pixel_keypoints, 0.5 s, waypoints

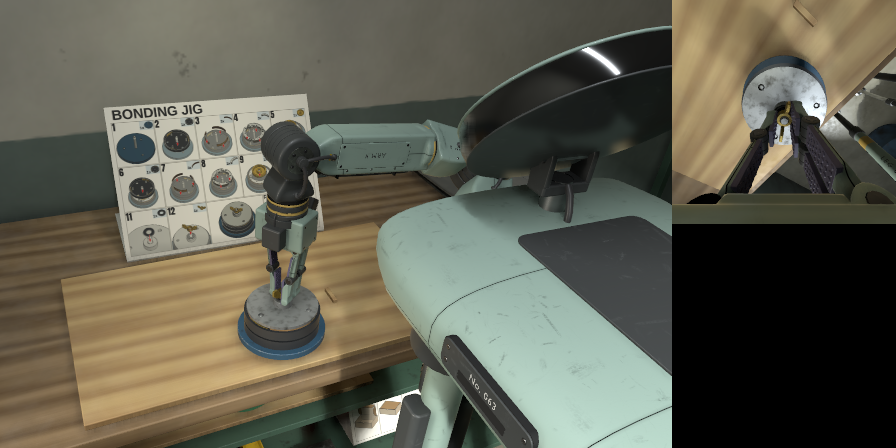R -87 104 1008, -9 85 52, 89 30 -35, 16. Base. Camera 726, 8 -85 -52

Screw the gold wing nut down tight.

R451499500427580507468603493 B499500500
